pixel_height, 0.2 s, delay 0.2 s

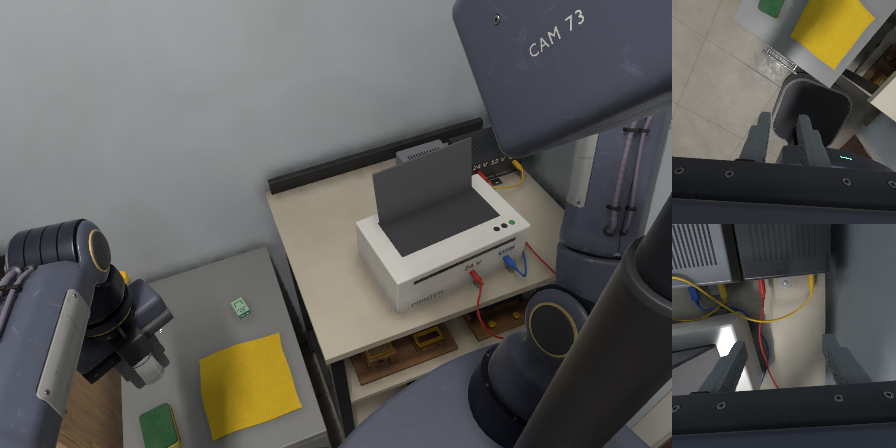R 327 599 808, 2 100 7, 95 -4 32, 77. L -294 558 278, 0 100 -2, 66 1 75, 27. Base. Camera 825, -6 74 67, 100 9 0

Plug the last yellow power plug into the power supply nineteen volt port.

R523113247494501502500 L147367268 B500500500
